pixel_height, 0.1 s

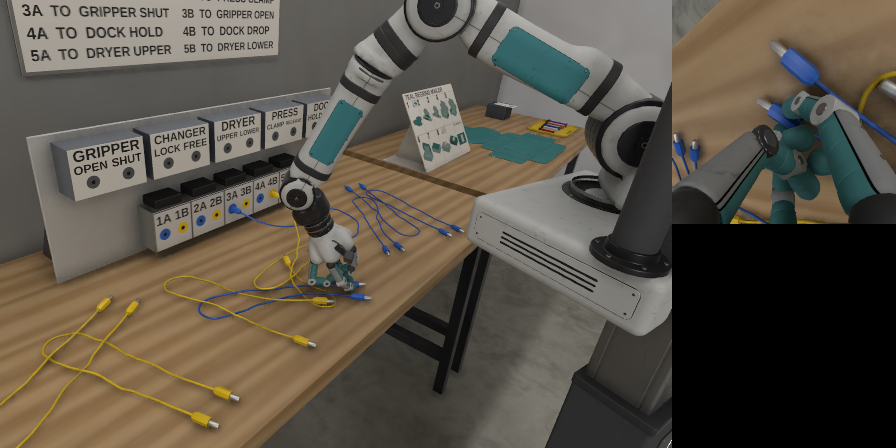R 82 576 875, 49 87 7, -78 41 47, 30, tips 0 29 98, 12 -5 147, 16 22 108, -9 10 147, 14 5 119. Base. Camera 593, 4 45 89, 100 -9 0

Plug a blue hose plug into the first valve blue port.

R350281015500500500485t500499502i488508491m500500500r510491491l501501498 B500500500
